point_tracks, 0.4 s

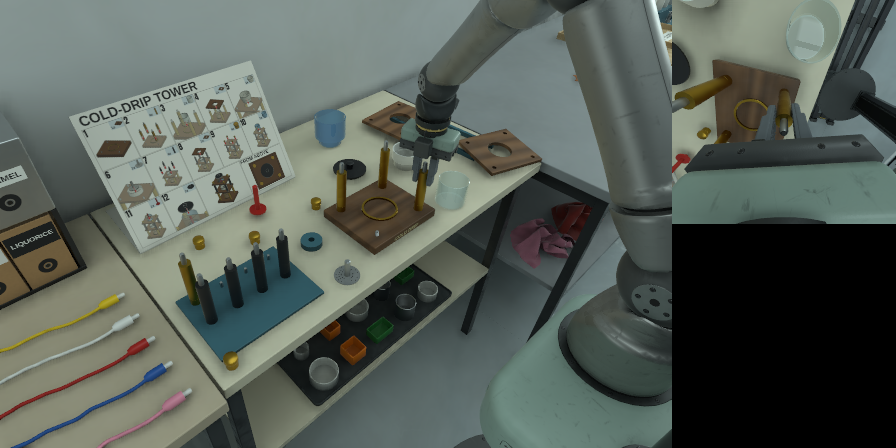R 191 -102 990, 0 74 67, 86 34 -37, 21. Base. Camera 690, 1 -75 -66
0: (430.2, 128.3, 0.910)
1: (413.6, 173.6, 0.998)
2: (431.2, 179.3, 0.983)
base: (0.000, 0.000, 0.000)

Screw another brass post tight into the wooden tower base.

0: (431.0, 128.7, 0.908)
1: (420.2, 172.3, 1.002)
2: (425.0, 181.9, 0.976)
